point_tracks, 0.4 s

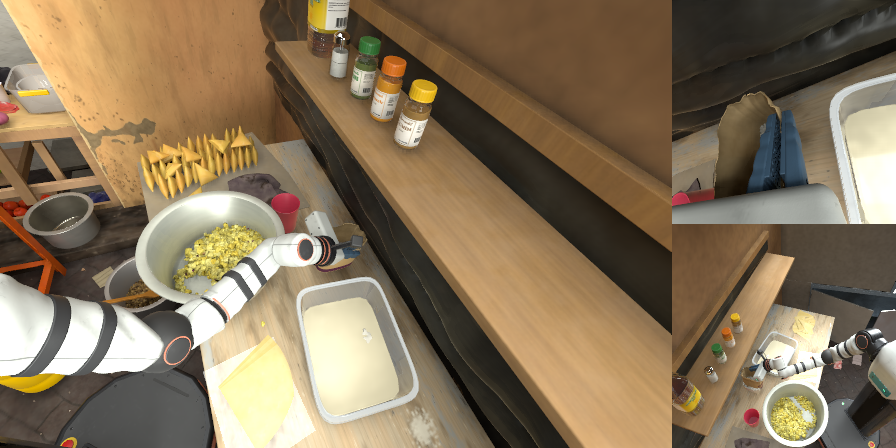R 45 72 776, 62 10 78, 38 83 -40, 5. Camera 775, 12 -64 -76
0: (321.9, 250.0, 0.682)
1: (350.5, 246.9, 0.781)
2: (354.4, 255.5, 0.771)

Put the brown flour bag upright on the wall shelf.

0: (318.2, 248.3, 0.636)
1: (350.6, 246.1, 0.732)
2: (353.4, 253.7, 0.724)
